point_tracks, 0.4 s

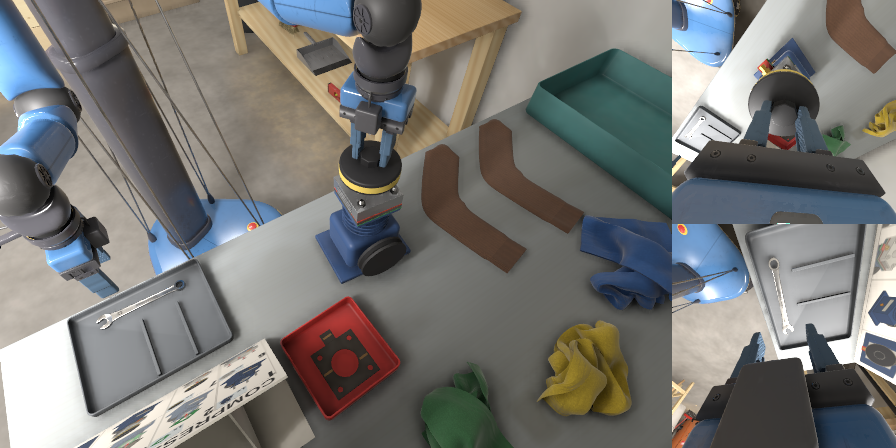R -393 83 651, 0 58 81, 50 70 -51, 60. L 58 -116 620, 0 56 83, 92 33 -22, 36. Base. Camera 1589, 0 -57 -82
0: (60.4, 232.1, 0.554)
1: (97.4, 254.4, 0.671)
2: (106.6, 291.0, 0.631)
10: (377.8, 87.2, 0.521)
11: (387.3, 156.1, 0.614)
12: (354.7, 146.1, 0.626)
base: (0.000, 0.000, 0.000)

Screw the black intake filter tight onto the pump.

0: (60.6, 232.3, 0.554)
1: (97.5, 254.6, 0.671)
2: (106.8, 291.1, 0.631)
10: (378.4, 86.8, 0.521)
11: (374.8, 154.8, 0.615)
12: (367.5, 147.3, 0.624)
